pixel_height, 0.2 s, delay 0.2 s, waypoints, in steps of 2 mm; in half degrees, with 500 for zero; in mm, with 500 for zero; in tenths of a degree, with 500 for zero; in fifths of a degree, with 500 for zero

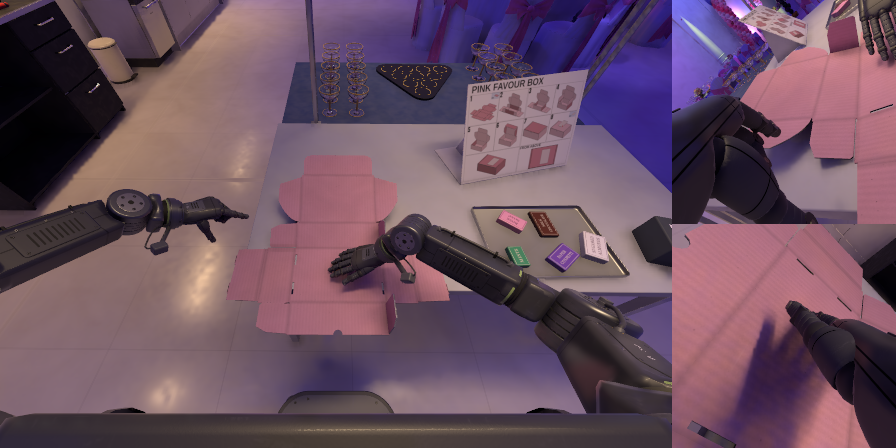R 75 626 301, 10 99 -1, -99 10 9, 25, tips 47 87 63, 22 121 81, 4 129 86, -15 122 82, -33 103 72. L -263 525 384, 26 95 16, -81 31 -51, 60, tips 13 10 103, 13 -88 104, 5 -36 63, -8 -34 55, -18 -32 50. Base. Head 0 53. Camera 1415, 0 80 60, 100 0 0

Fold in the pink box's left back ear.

R364280383500500500499t501500500i500500500m500501498r500500500 L228226445500500500501t500500501i500499500m500500500r500501501l500500500 B499500500
